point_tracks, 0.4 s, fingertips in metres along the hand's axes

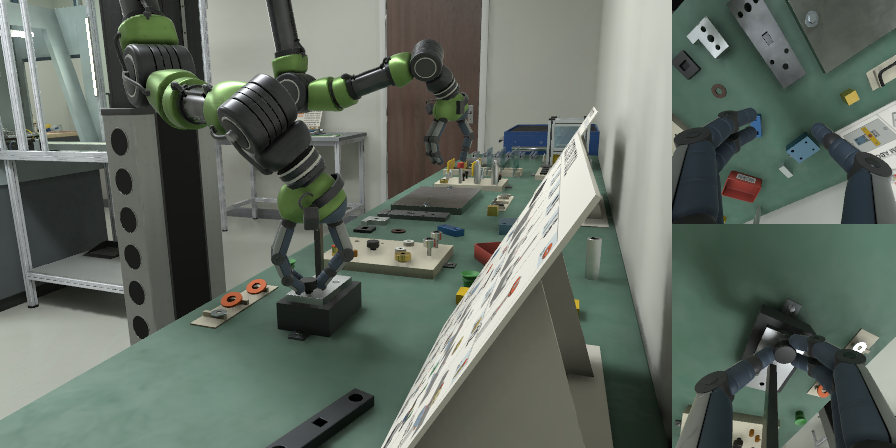R -37 77 749, -5 94 32, -99 -1 -13, 13, tips 0 -17 143, 12 14 145, -12 13 145. L 276 -163 1318, 3 97 23, 90 -13 43, 60, tips 0 39 146, 12 -38 146, -12 -38 146. Base. Camera 313, -3 -97 -23
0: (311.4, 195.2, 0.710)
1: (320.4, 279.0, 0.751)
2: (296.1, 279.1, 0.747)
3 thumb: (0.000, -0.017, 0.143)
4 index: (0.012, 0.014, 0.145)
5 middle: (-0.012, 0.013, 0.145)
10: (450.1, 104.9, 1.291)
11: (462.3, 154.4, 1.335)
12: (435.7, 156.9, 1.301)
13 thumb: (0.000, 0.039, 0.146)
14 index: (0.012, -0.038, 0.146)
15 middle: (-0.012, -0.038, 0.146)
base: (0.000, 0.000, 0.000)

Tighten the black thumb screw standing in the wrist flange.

0: (301.1, 193.9, 0.707)
1: (312.9, 279.8, 0.740)
2: (302.3, 276.3, 0.753)
3 thumb: (0.000, -0.011, 0.141)
4 index: (0.012, 0.009, 0.143)
5 middle: (-0.012, 0.008, 0.143)
10: (450.0, 104.9, 1.291)
11: (462.2, 154.4, 1.336)
12: (435.6, 156.9, 1.302)
13 thumb: (0.000, 0.039, 0.145)
